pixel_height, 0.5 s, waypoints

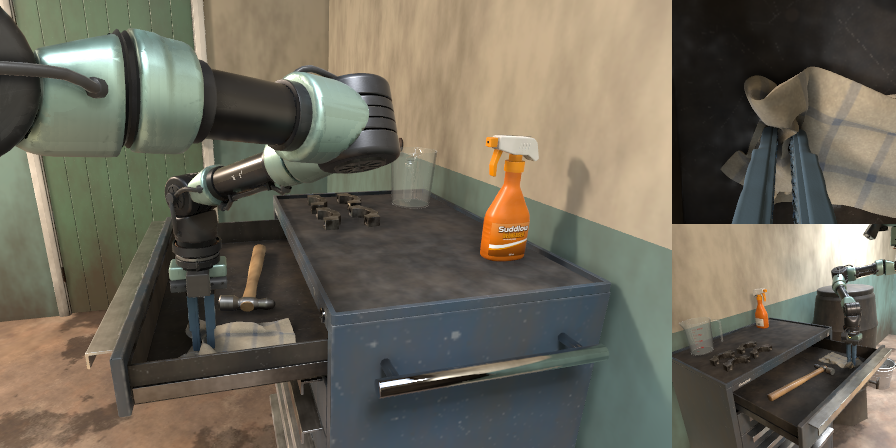R -206 390 598, -1 100 -1, 97 2 25, 10. Camera 405, 0 30 95, 100 -2 0

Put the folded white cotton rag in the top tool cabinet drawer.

R194342015500500500529
